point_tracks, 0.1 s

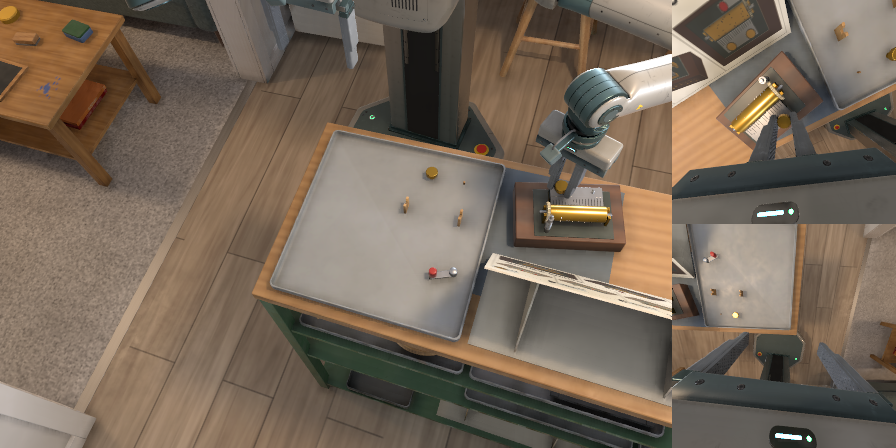R -34 -308 1049, 14 46 88, -89 -33 31, 128. L 430 -72 1132, 14 46 88, -75 -53 40, 24. Camera 1955, -14 -47 -87
0: (303.0, -5.6, 0.944)
1: (353.3, 58.7, 1.026)
2: (279.3, 39.1, 1.072)
10: (574.5, 149.0, 1.026)
11: (550.5, 179.3, 1.140)
12: (571.1, 190.9, 1.123)

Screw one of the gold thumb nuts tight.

0: (303.1, -5.6, 0.944)
1: (353.4, 58.8, 1.026)
2: (279.5, 39.2, 1.072)
10: (574.8, 149.2, 1.026)
11: (553.7, 180.0, 1.139)
12: (568.4, 190.3, 1.124)
